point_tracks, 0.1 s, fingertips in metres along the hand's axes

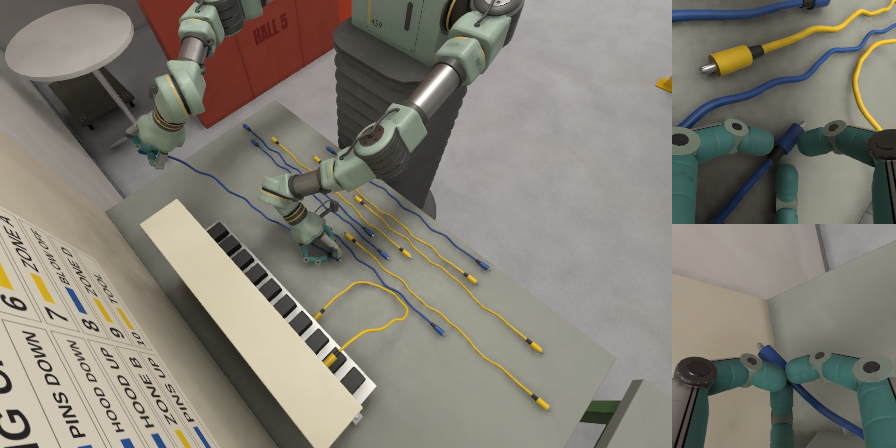R -444 -170 781, -64 31 70, 76 37 53, 3, tips 0 -7 129, 10 4 133, -10 4 133. L -10 87 897, 57 69 45, 58 5 -81, 23, tips 0 20 133, 18 -7 132, -18 -7 132. Base. Camera 839, -3 -48 -88
0: (163.1, 126.2, 0.697)
1: (144.3, 149.7, 0.775)
2: (154.5, 154.4, 0.787)
3 thumb: (0.000, -0.007, 0.129)
4 index: (0.010, 0.004, 0.133)
5 middle: (-0.010, 0.004, 0.133)
10: (304.8, 224.6, 0.843)
11: (336.0, 255.6, 0.880)
12: (327.0, 253.6, 0.915)
13 thumb: (0.000, 0.020, 0.133)
14 index: (0.018, -0.007, 0.132)
15 middle: (-0.018, -0.007, 0.132)
base: (0.000, 0.000, 0.000)

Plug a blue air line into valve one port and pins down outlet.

0: (162.9, 126.7, 0.697)
1: (144.9, 150.5, 0.776)
2: (153.8, 154.5, 0.786)
3 thumb: (0.000, -0.005, 0.129)
4 index: (0.001, 0.001, 0.126)
5 middle: (0.000, 0.000, 0.126)
10: (305.4, 225.6, 0.847)
11: (335.6, 256.2, 0.887)
12: (328.5, 254.6, 0.915)
13 thumb: (0.000, 0.015, 0.133)
14 index: (0.014, -0.008, 0.133)
15 middle: (-0.013, -0.008, 0.133)
